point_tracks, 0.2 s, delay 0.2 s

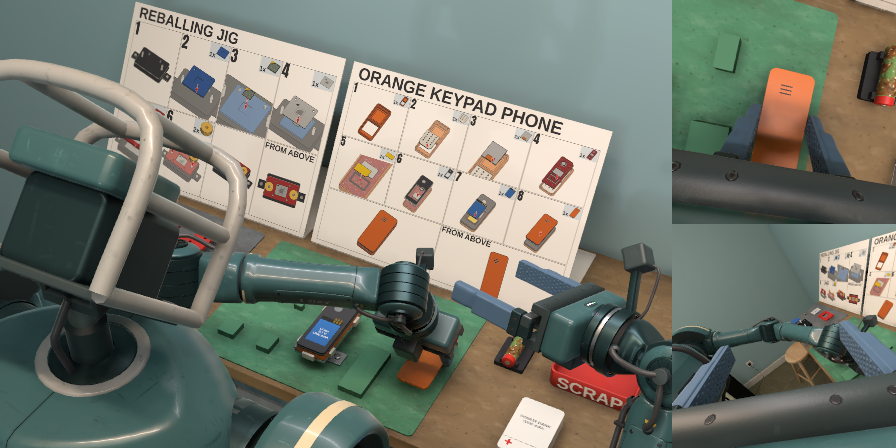R 171 62 1107, -72 -37 59, 67 -15 73, 110. L 132 180 1494, 23 46 86, 87 29 -39, 47. Camera 1105, -1 -78 -63
0: (595.2, 330.6, 1.037)
1: (460.8, 294.0, 1.060)
2: (529.5, 270.5, 1.155)
10: (413.9, 317.5, 1.391)
11: (449.6, 357.6, 1.481)
12: (406.6, 341.5, 1.507)

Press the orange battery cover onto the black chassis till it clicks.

10: (386.4, 296.0, 1.382)
11: (422.3, 336.9, 1.473)
12: (382.9, 322.4, 1.497)
